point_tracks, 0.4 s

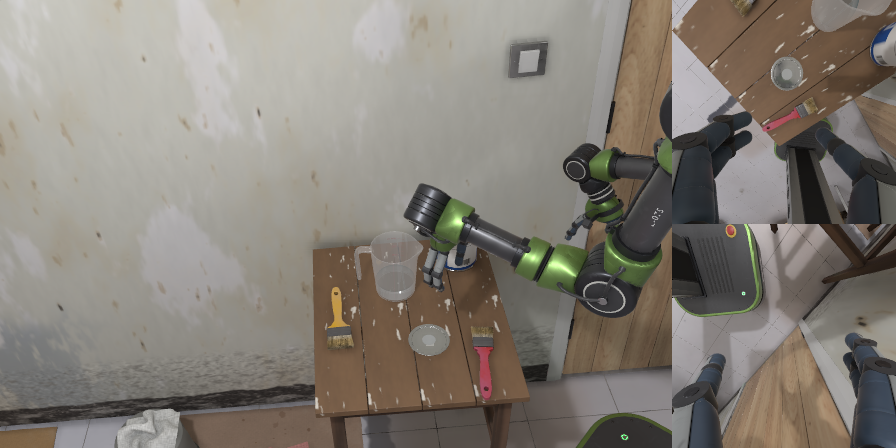R 662 52 1799, 9 76 64, -73 -39 56, 126, tips 0 -75 146, 12 74 147, -12 74 147. L 238 102 1518, 9 76 64, 64 -54 55, 70, tips 0 44 145, 12 -43 146, -12 -43 146. Camera 2058, -9 -76 -64
0: (603.9, 206.7, 1.722)
1: (624.4, 255.5, 1.758)
2: (570.2, 232.1, 1.840)
3: (0.000, -0.075, 0.146)
4: (0.012, 0.074, 0.147)
5: (-0.012, 0.074, 0.147)
10: (447.3, 228.2, 1.441)
11: (458.0, 258.7, 1.543)
12: (434.8, 282.9, 1.494)
13: (0.000, 0.044, 0.145)
14: (0.012, -0.043, 0.146)
15: (-0.012, -0.043, 0.146)

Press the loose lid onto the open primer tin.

0: (602.8, 212.2, 1.733)
1: (623.1, 260.6, 1.769)
2: (569.4, 237.1, 1.851)
10: (446.9, 234.6, 1.452)
11: (457.7, 264.5, 1.554)
12: (434.4, 288.8, 1.505)
